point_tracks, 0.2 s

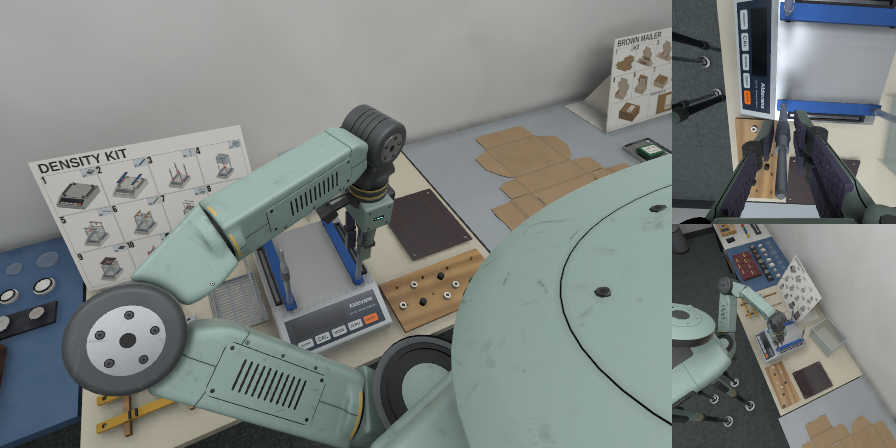R 48 41 665, -1 65 76, -44 -68 58, 23. Base. Camera 1542, 1 -65 -76
0: (364.7, 200.1, 0.574)
1: (365.4, 252.6, 0.652)
2: (354.7, 236.4, 0.677)
base: (0.000, 0.000, 0.000)

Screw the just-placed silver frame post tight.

0: (365.3, 200.4, 0.573)
1: (361.6, 250.7, 0.655)
2: (359.1, 238.8, 0.674)
